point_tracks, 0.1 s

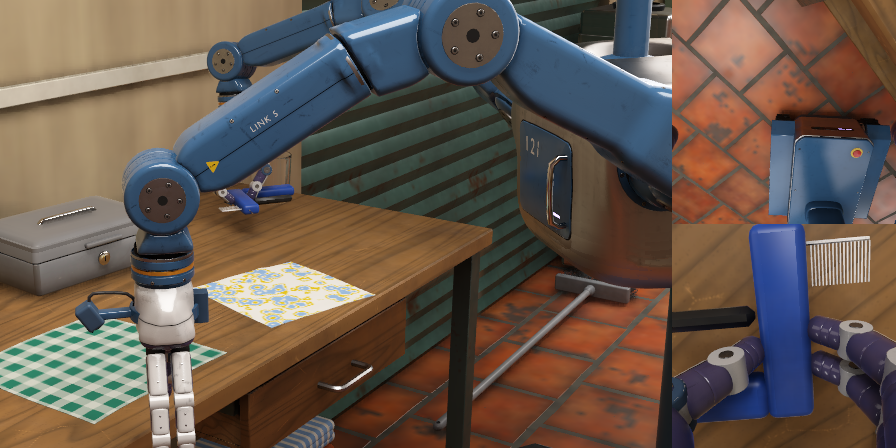R -170 -53 1905, 5 99 11, -94 9 -33, 24, tips 0 -19 145, 12 21 147, -12 22 146. L -167 193 1066, -1 96 29, -22 -28 93, 126, tips 0 75 145, 12 -74 147, -12 -74 147. Camera 567, 1 -96 -29
0: (235.3, 125.8, 1.892)
1: (251.5, 192.5, 1.912)
2: (227.7, 194.4, 1.897)
3: (0.000, -0.019, 0.145)
4: (0.012, 0.021, 0.147)
5: (-0.012, 0.022, 0.146)
10: (163.2, 304.1, 1.032)
11: (162.2, 385.6, 1.135)
12: (173.3, 452.3, 0.998)
13: (0.000, 0.075, 0.145)
14: (0.012, -0.074, 0.147)
15: (-0.012, -0.074, 0.147)

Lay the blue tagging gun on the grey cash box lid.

0: (229.2, 98.6, 1.863)
1: (241.5, 166.8, 1.881)
2: (225.0, 167.8, 1.876)
3: (0.000, 0.004, 0.135)
4: (0.012, -0.002, 0.138)
5: (-0.012, 0.007, 0.141)
10: (163.9, 304.3, 1.031)
11: (162.5, 385.7, 1.134)
12: (173.6, 452.7, 0.998)
